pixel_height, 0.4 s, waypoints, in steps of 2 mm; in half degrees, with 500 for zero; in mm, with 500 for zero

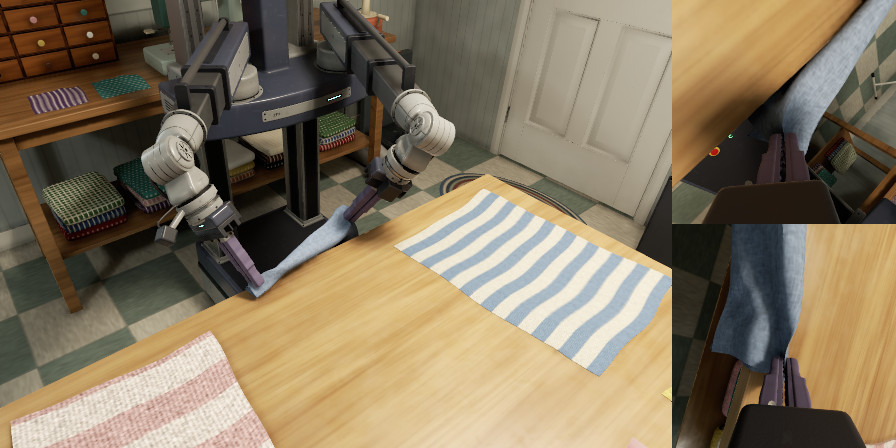R -134 588 635, 51 83 -22, 65 -54 -53, 2. L 35 586 821, -54 82 16, -84 -52 -17, 2. Camera 1417, 0 60 80, 100 -1 0

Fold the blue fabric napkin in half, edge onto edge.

R281296414500500500498 L377226416500500500503
